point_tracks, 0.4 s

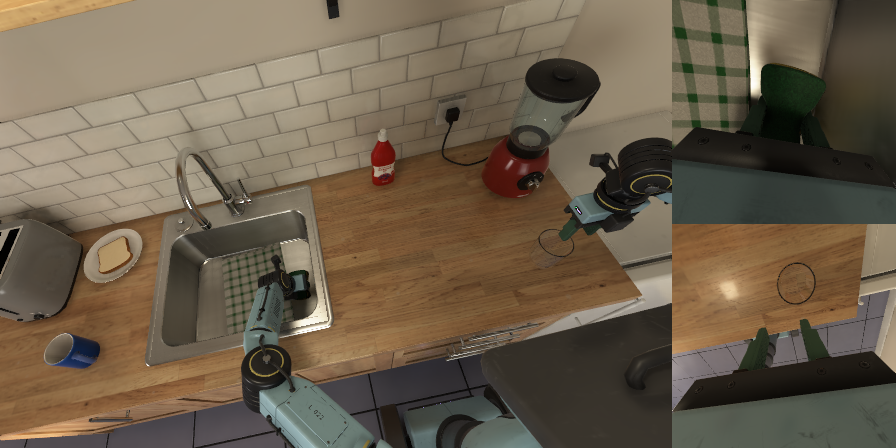R 519 16 672, 13 51 85, 98 -22 -1, 44. L -124 214 1076, 24 22 95, 96 -22 -19, 43. Camera 1773, -13 -52 -85
0: (611.9, 198.5, 0.569)
1: (562.0, 233.9, 0.672)
2: (591.5, 227.3, 0.671)
10: (285.4, 284.1, 0.963)
11: (307.7, 283.5, 1.070)
12: (290.5, 286.9, 1.083)

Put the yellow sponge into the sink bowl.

0: (612.1, 198.5, 0.569)
1: (562.2, 233.9, 0.672)
2: (591.7, 227.4, 0.671)
10: (285.6, 284.4, 0.965)
11: (307.4, 283.8, 1.072)
12: (291.1, 287.0, 1.084)
